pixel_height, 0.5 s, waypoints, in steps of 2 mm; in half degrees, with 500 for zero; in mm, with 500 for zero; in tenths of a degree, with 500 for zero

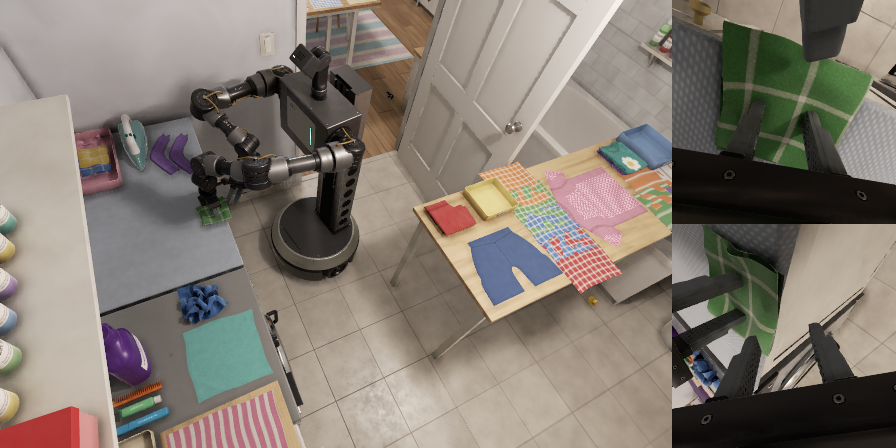R -330 1373 1026, -34 73 -59, 37 68 63, 48. L -402 1382 972, 1 100 1, 56 0 -83, 38. Base. Camera 2238, 8 83 56, 100 -9 0

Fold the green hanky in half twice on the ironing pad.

R226204427490502506496 L213210427506500488500
